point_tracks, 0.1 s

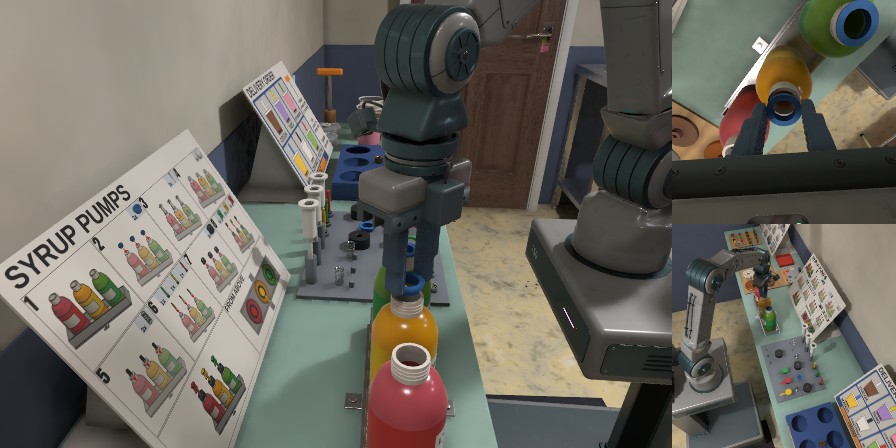R 77 53 504, 0 89 45, 77 -29 56, 33. Camera 1265, 0 -89 -45
0: (416.7, 165.4, 0.450)
1: (390.6, 282.4, 0.489)
2: (425.3, 265.0, 0.519)

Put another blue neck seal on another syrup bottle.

0: (416.0, 174.4, 0.455)
1: (391.2, 289.1, 0.494)
2: (423.5, 272.5, 0.523)
